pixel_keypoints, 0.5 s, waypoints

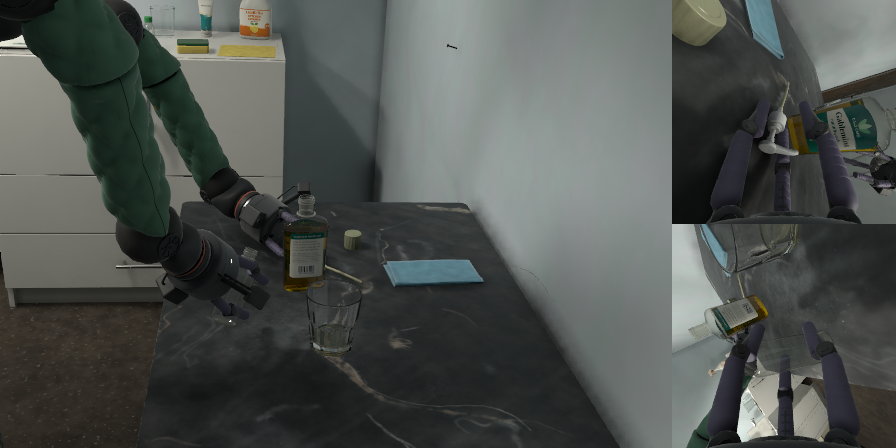R -133 97 1132, 35 37 86, -1 92 -39, 51. L -38 52 1376, 74 51 -44, 23 -81 -54, 40. Camera 648, 5 -91 -42

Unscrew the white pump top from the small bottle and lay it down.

R366559500408569498406630502 L427474496481489488469558503
